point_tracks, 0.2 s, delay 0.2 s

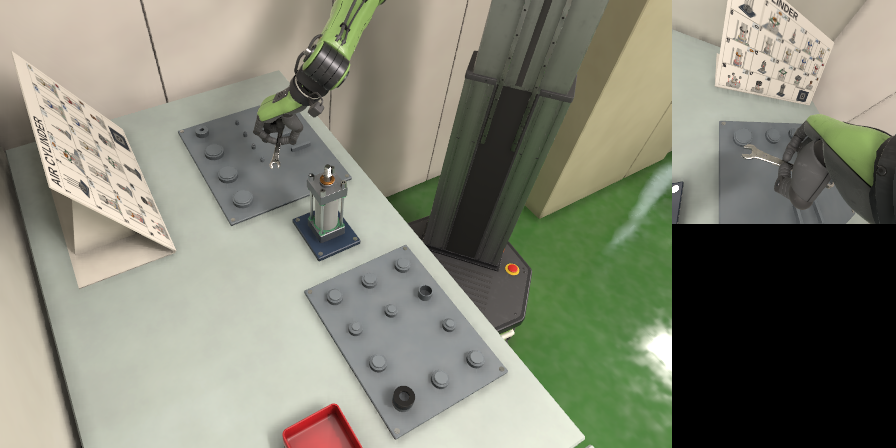R -119 -170 1137, 2 63 78, -98 -15 14, 0, tips 18 38 105, 18 59 109, 6 44 65, -10 42 57. Base. Camera 881, 3 -64 -77
0: (272.7, 97.2, 1.044)
1: (283.5, 143.7, 1.136)
2: (274.5, 142.5, 1.139)
3: (0.018, 0.038, 0.105)
4: (0.018, 0.059, 0.109)
5: (0.006, 0.044, 0.065)
6: (-0.010, 0.042, 0.057)
base: (0.000, 0.000, 0.000)

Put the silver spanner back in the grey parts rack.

0: (271.4, 108.6, 1.083)
1: (282.1, 156.4, 1.166)
2: (274.4, 153.8, 1.173)
3: (0.018, 0.042, 0.104)
4: (0.019, 0.057, 0.108)
6: (-0.010, 0.042, 0.058)
